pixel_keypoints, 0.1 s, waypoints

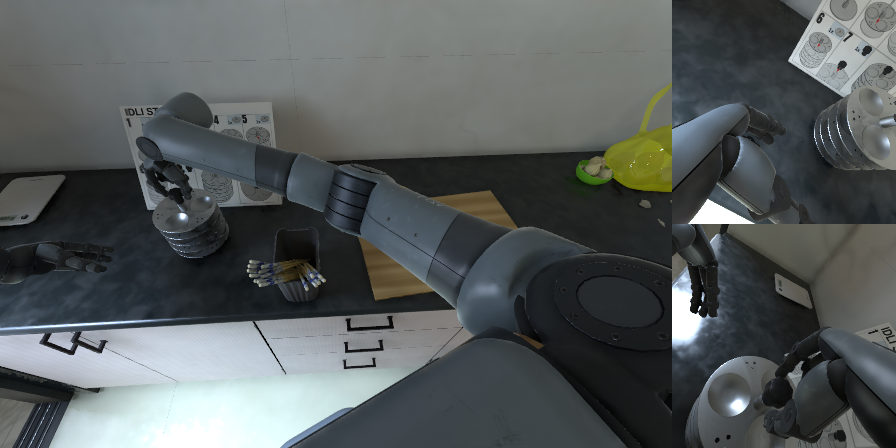R -376 -76 657, -1 65 76, -95 -24 19, 23, tips 16 19 124, 26 73 125, 6 44 75, -13 40 67. L -499 77 593, 81 25 54, 52 14 -84, 96, tips 17 13 122, 29 -106 123, 6 -107 125, -18 -107 121. Camera 656, 0 -64 -77

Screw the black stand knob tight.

R317385501350454499332447502i500500500m500500499r500500500 L186536499
